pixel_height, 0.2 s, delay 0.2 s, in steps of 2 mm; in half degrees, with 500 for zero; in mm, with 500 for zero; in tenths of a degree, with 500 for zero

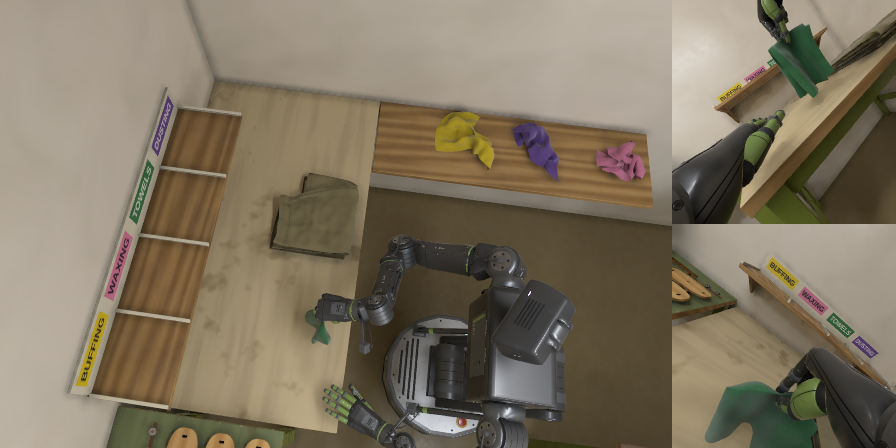R -36 1455 261, -31 95 4, -94 -31 13, 0, tips 11 36 125, 17 50 125, 6 45 63, -10 42 56, -22 42 51. L 53 1654 27, -45 85 29, 71 53 -47, 28, tips 56 -104 75, 26 -141 101, 4 -153 102, -17 -145 97, -40 -123 85. Base. Camera 2457, 1 93 36, 100 -1 0

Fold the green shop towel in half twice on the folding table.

R320317501t505520493i503483493m500499501r500500500l500500500 L348403401500500500499t499500500i501497496 B500500500
